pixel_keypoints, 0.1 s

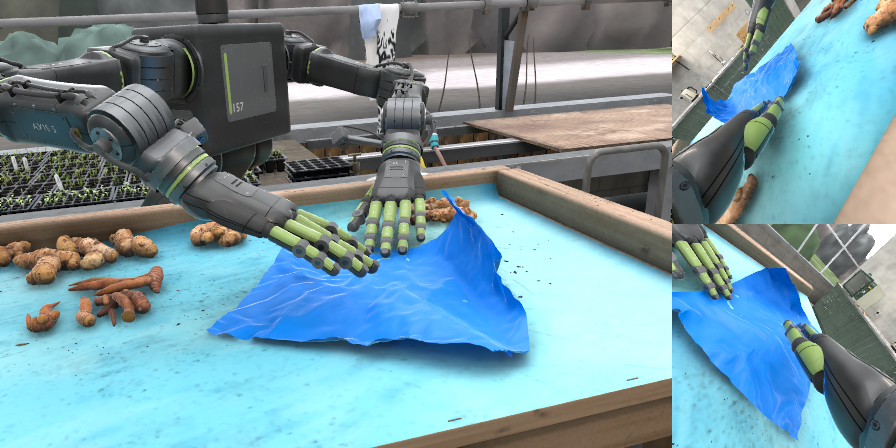R -62 68 628, 18 94 28, 97 -13 -19, 29, tips 56 104 74, 27 143 97, 5 152 104, -18 144 98, -40 123 85. L 77 40 876, 2 99 15, 21 -15 97, 31, tips 55 -104 74, 27 -143 98, 4 -156 100, -17 -144 98, -39 -123 85. Camera 1181, -5 -95 -31

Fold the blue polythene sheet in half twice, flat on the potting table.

R409459534414617531452610534t500500500i500500500m500501499r501500500 L547405495550521496547530501t500500501i501503503m500502502r500502501l500501501
